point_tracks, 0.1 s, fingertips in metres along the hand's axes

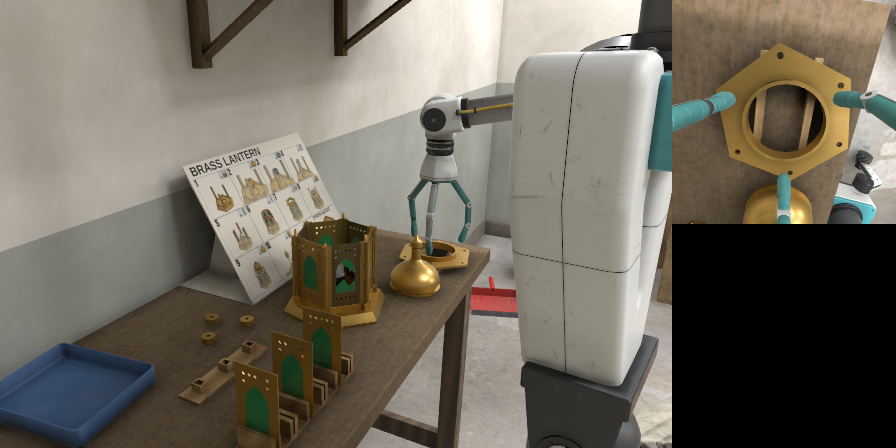R 229 36 1262, 1 94 33, 63 25 -73, 112, tips 0 -62 199, 54 31 200, -54 31 200. Base. Camera 511, -1 -94 -33
0: (436.6, 188.7, 1.222)
1: (413.0, 231.0, 1.311)
2: (456.5, 246.7, 1.214)
3 thumb: (0.000, -0.062, 0.199)
4 index: (0.054, 0.031, 0.200)
5 middle: (-0.054, 0.031, 0.200)
base: (0.000, 0.000, 0.000)

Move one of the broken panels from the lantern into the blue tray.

0: (434.6, 178.0, 1.207)
1: (415.8, 221.8, 1.294)
2: (449.2, 236.5, 1.199)
3 thumb: (0.000, -0.052, 0.199)
4 index: (0.045, 0.026, 0.200)
5 middle: (-0.046, 0.026, 0.200)
